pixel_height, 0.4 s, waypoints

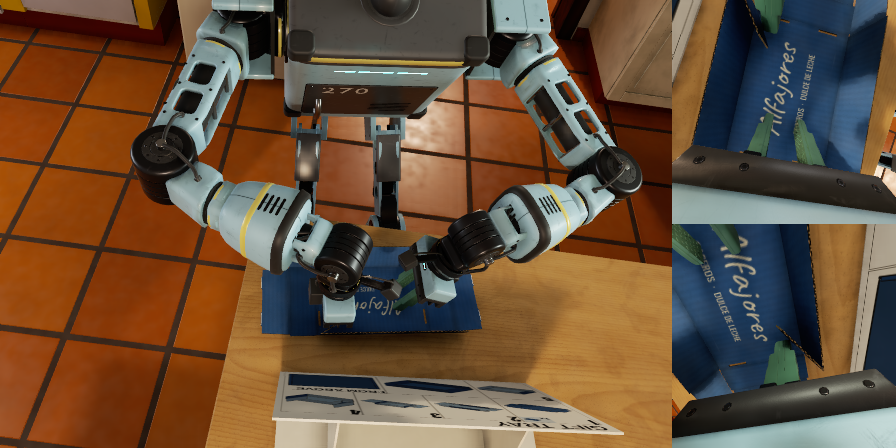R 72 917 438, 0 100 0, 6 0 -100, 0. L 196 925 489, -43 90 -3, -6 0 100, 30. Base. Camera 942, 7 82 57, 100 -9 0

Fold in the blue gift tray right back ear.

R329315025 L398297004500500499501 B500500500
